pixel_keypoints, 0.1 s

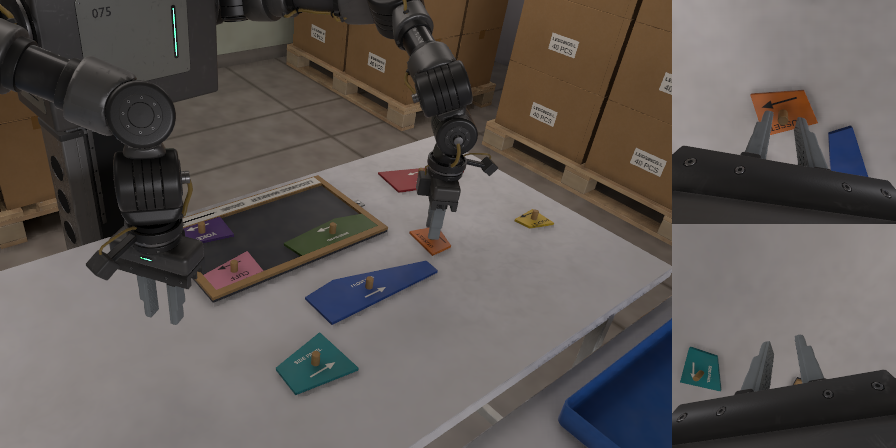R -237 118 843, -7 82 57, -95 -23 22, 28. L 187 6 1178, -8 82 56, -3 56 -83, 28. Base. Camera 691, 8 -82 -57

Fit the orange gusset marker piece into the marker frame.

R320522500 L606429505596520505593499505 B500500500
